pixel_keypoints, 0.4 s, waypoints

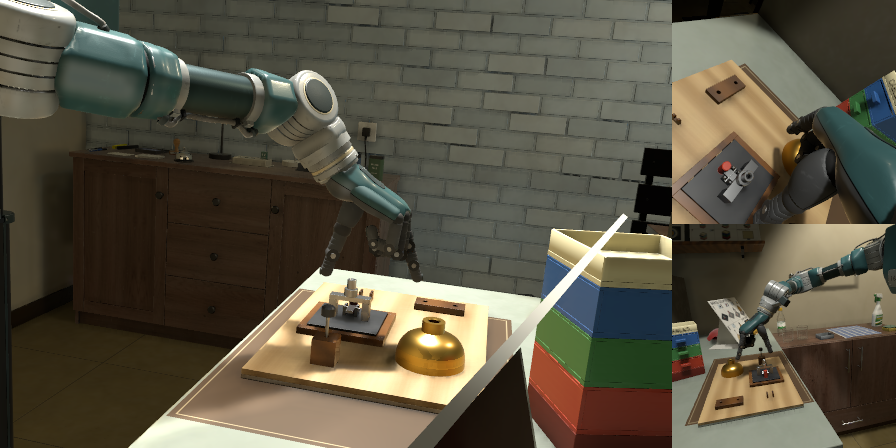R 47 58 844, -7 97 23, 100 7 2, 70, tips 15 -11 123, 15 103 125, 7 43 74, -10 40 66, -21 39 58. Base. Camera 321, 8 -98 -20

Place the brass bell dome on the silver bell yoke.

R609465416560619397633615432t500500500i500502500m500500500r500500500l500500501 B500500500
